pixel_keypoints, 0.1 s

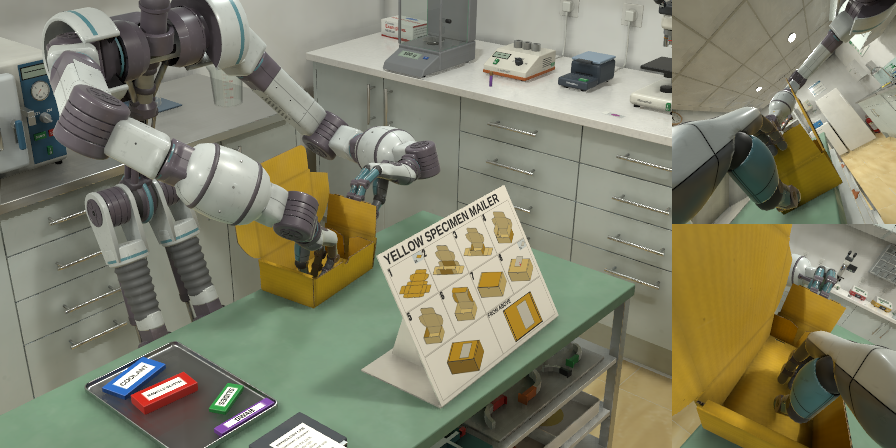R -55 118 2114, -11 84 53, 59 -38 71, 20, tips 22 38 153, 30 78 154, 6 78 154. L 63 -33 2246, -43 86 -28, 40 46 79, 66, tips 21 -15 153, 30 -101 155, 6 -101 154. Base. Camera 1905, -2 -91 -42

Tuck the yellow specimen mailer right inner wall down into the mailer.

R481515502469586500481574503t500500501i500500501m498512505 L541419494527495495513467492t500501500i500499500m500498500 B500500500
